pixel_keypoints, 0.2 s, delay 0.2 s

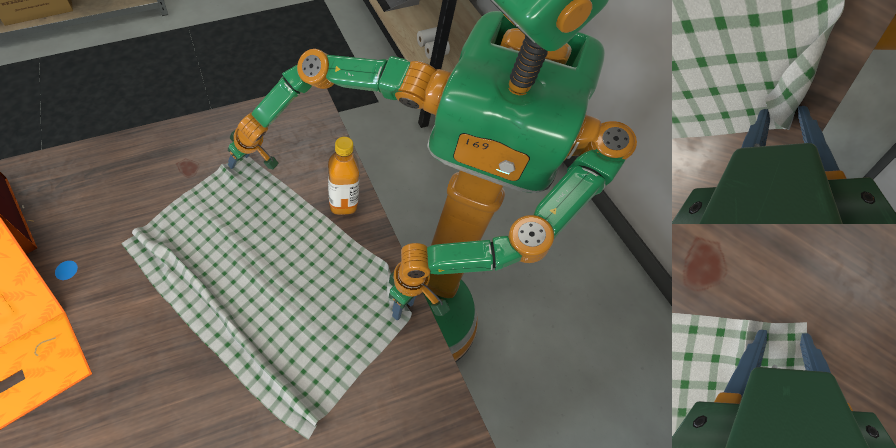R -265 -177 1317, -33 19 93, 69 -62 37, 41. L 152 189 1085, 2 53 85, 70 -62 37, 35. Camera 1043, 0 -52 -85

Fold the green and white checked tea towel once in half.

R402357482389391485404374483 L566569475569593477552618477
